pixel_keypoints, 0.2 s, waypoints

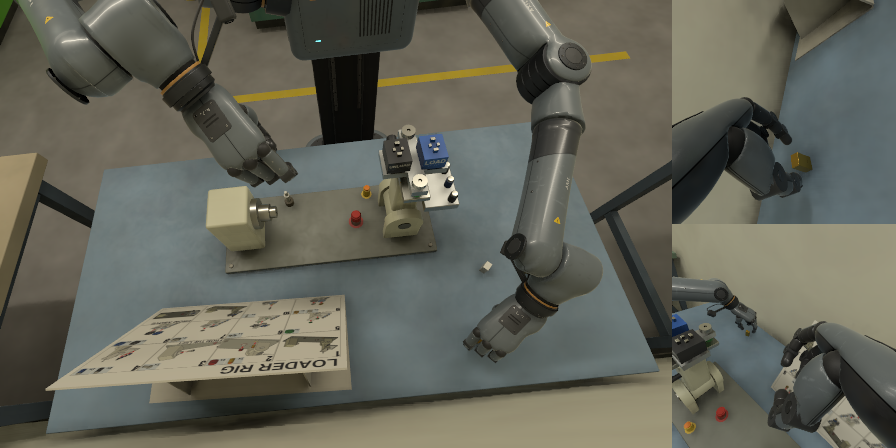R -83 -93 486, 39 21 90, 43 82 -38, 17, tips 17 23 107, 26 69 109, 6 44 75, -13 40 66. L 294 229 654, 11 57 81, 78 -56 29, 23, tips 17 -18 124, 26 -73 125, 6 -44 75, -13 -40 67. Base. Camera 752, -5 -39 -92

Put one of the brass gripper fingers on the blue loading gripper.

R388346500440393498448418502t500500500i500500500m500500499r500500500 L662640510650661507638679510t500500499i500502500m500500500r500500501
